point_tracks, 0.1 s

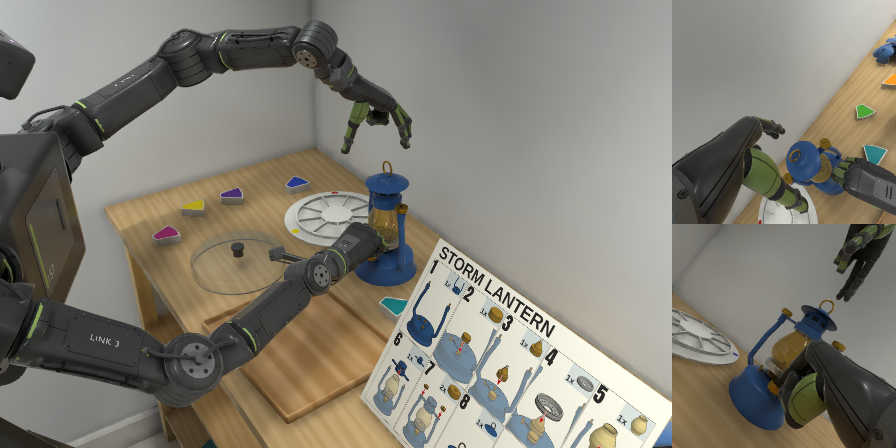R 68 56 1428, 44 31 84, 42 -90 11, 0, tips 21 44 81, 17 49 125, 6 44 74, -10 40 66, -22 38 60. L 74 -149 1335, 3 85 53, -98 13 -17, 96, tips 15 10 124, 24 -104 125, 7 -104 126, -10 -40 66, -21 -39 60. Base. Camera 870, -2 -85 -53
0: (343.3, 233.5, 1.327)
1: (366.9, 255.7, 1.427)
2: (371.1, 246.7, 1.429)
3: (0.021, 0.044, 0.081)
4: (0.017, 0.049, 0.125)
5: (0.006, 0.044, 0.074)
6: (-0.010, 0.040, 0.066)
7: (-0.022, 0.038, 0.060)
10: (374.8, 82.3, 1.272)
11: (344.4, 146.9, 1.326)
12: (404.3, 139.7, 1.345)
13: (0.015, 0.010, 0.124)
14: (0.024, -0.104, 0.125)
15: (0.007, -0.104, 0.126)
16: (-0.010, -0.040, 0.066)
17: (-0.021, -0.039, 0.060)
base: (0.000, 0.000, 0.000)

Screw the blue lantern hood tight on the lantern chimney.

0: (344.4, 240.4, 1.334)
1: (367.4, 263.5, 1.434)
2: (371.7, 254.6, 1.436)
4: (0.020, 0.034, 0.118)
6: (-0.010, 0.040, 0.067)
7: (-0.022, 0.039, 0.060)
10: (358.9, 79.5, 1.257)
11: (328.5, 144.8, 1.311)
12: (389.3, 137.9, 1.331)
14: (0.024, -0.104, 0.126)
17: (-0.021, -0.039, 0.059)
